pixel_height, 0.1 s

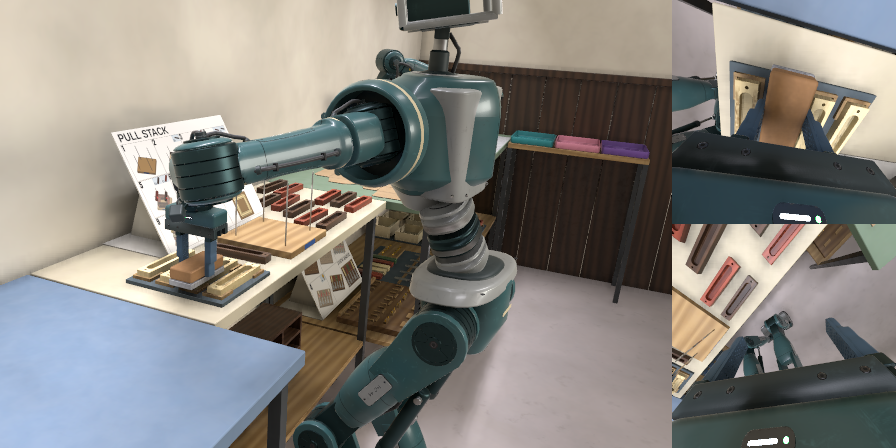R 144 261 1597, 0 100 2, 83 -1 56, 110. L -243 442 1067, 0 100 0, -92 0 39, 49. Base. Camera 493, 2 30 95, 100 -6 0

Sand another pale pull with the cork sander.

R382140232500500500500 L200265048500500500488 B500500500
